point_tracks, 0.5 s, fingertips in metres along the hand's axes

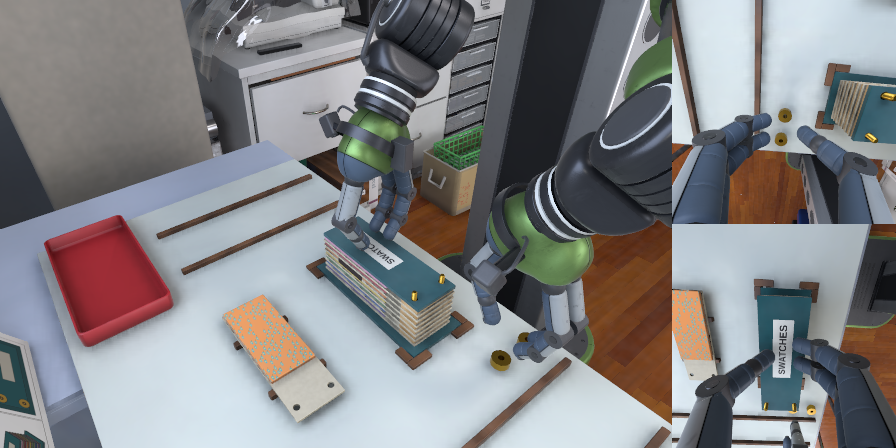R 44 9 560, 3 80 60, 71 -44 55, 19, tips 0 -19 145, 12 18 146, -12 18 146. L 176 102 468, 3 80 60, -60 -47 65, 28, tips 0 23 145, 12 -22 146, -12 -22 146. Base. Camera 446, -3 -80 -60
0: (373.6, 139.4, 0.488)
1: (360.8, 237.7, 0.550)
2: (382.6, 223.1, 0.571)
3 thumb: (0.000, -0.019, 0.145)
4 index: (0.012, 0.018, 0.146)
5 middle: (-0.012, 0.018, 0.146)
10: (538.2, 230.3, 0.397)
11: (491.1, 311.1, 0.484)
12: (531.4, 340.3, 0.453)
13 thumb: (0.000, 0.023, 0.145)
14 index: (0.012, -0.022, 0.146)
15 middle: (-0.012, -0.022, 0.146)
base: (0.000, 0.000, 0.000)

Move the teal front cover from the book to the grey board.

0: (385.4, 143.9, 0.473)
1: (369.3, 243.4, 0.536)
2: (394.4, 229.8, 0.555)
10: (546.1, 195.0, 0.348)
11: (492.2, 291.5, 0.436)
12: (537.6, 322.8, 0.405)
14 index: (0.012, -0.021, 0.146)
